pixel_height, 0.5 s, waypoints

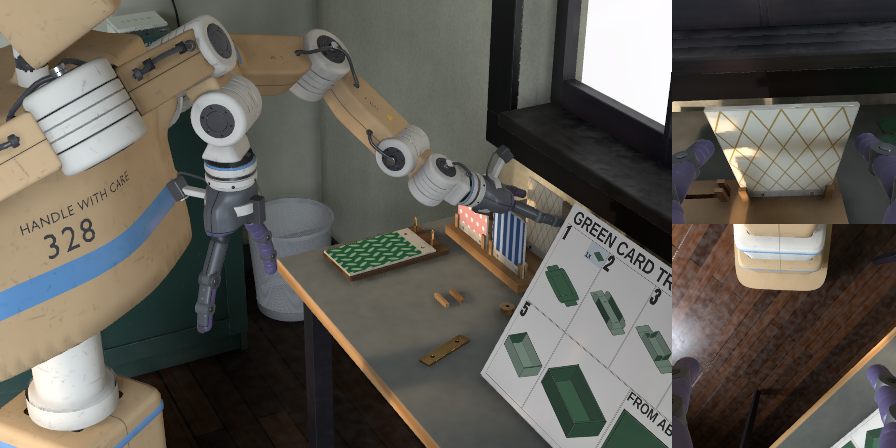R -132 702 1167, 0 100 0, 47 0 88, 126, tips 0 -74 146, 0 74 147. L 339 894 1753, 82 42 38, 42 0 -91, 111, tips 0 64 146, 0 -63 147. Base. Camera 1015, -1 46 89, 100 2 0

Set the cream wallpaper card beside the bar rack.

R238290313500500500500 L540207119500500500493t500496500i500503500 B500500499
